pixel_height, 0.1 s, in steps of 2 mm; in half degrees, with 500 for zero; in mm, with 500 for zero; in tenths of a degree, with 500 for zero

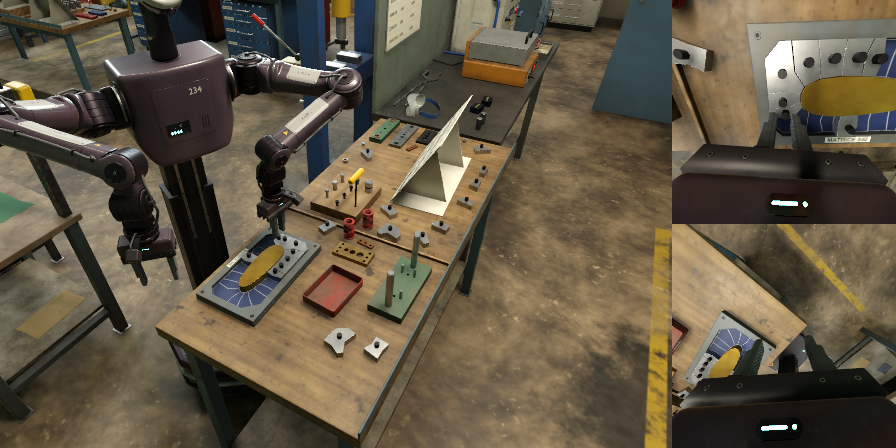R -420 745 729, 1 100 0, -97 1 -24, 59. L -194 893 1072, 1 100 0, -60 0 -80, 19. Base. Camera 1826, -1 63 77, 100 2 0

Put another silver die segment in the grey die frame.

R159275541 L286223480500507500500 B500500500
